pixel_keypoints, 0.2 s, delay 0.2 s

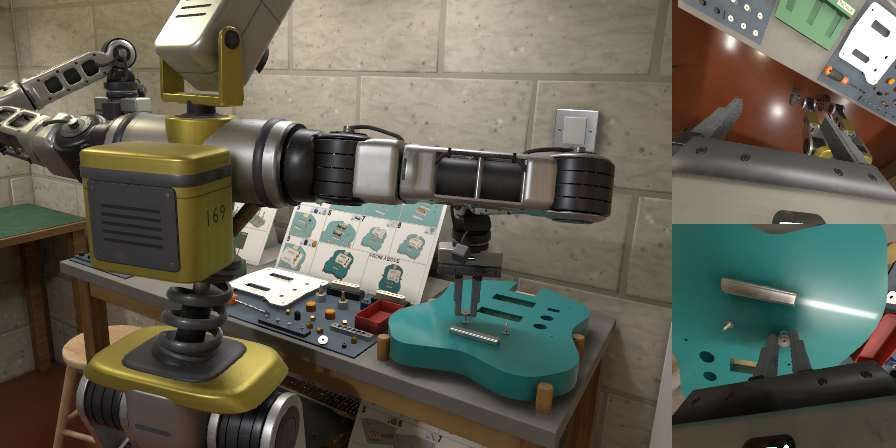R 241 157 1066, -1 97 26, -98 -6 17, 17. L -450 -149 1236, -1 97 26, 93 10 -34, 110. Base. Camera 503, 1 -97 -26

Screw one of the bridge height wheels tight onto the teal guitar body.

R632542503633635503622633502 L287311500 B500500500
